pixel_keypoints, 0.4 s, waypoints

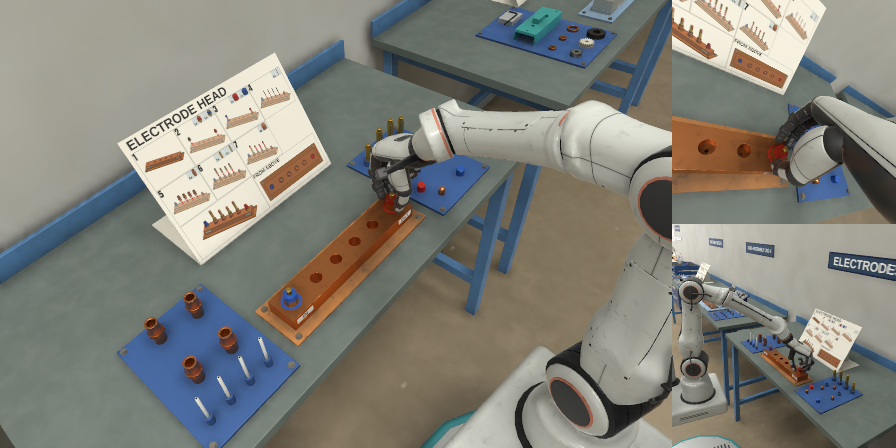R 122 -58 1080, 7 67 74, -43 -65 63, 29, tips 21 42 176, 34 92 178, 9 91 178, -14 57 93, -30 56 85. Base. Camera 826, -7 -68 -73

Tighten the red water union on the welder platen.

R556395502564469502546449501t500500500i500499500r500500500l500500499 B500500500
